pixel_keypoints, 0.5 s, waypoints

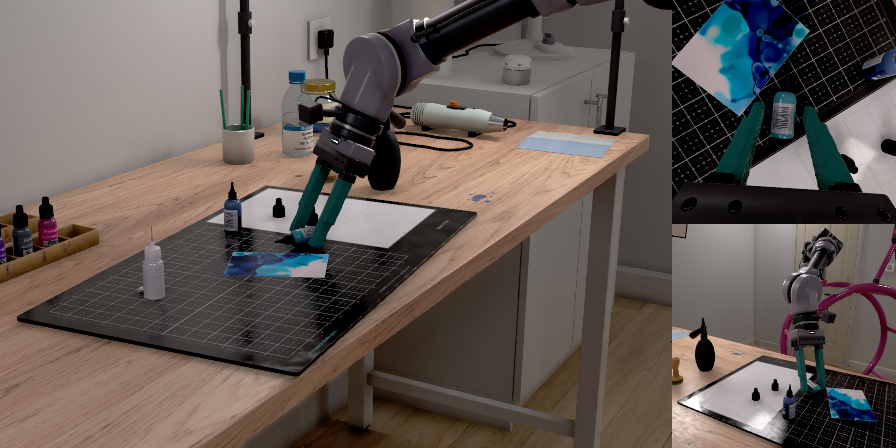R -38 11 1513, -41 90 13, -51 -34 79, 42. Camera 1249, 1 -95 -30

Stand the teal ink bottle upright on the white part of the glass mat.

R507391500481521503462501497
